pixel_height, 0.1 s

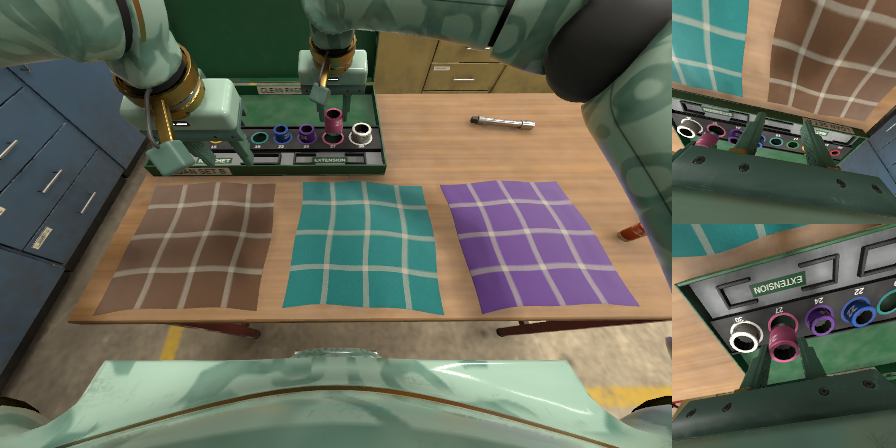R -5 298 438, 0 97 26, -100 0 -1, 37. L -168 252 263, -1 97 26, -100 0 -1, 50. Base. Head 0 60. Camera 384, 0 87 50, 100 0 0

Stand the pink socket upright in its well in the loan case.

R332114083500500500490 L227156133 B500500500
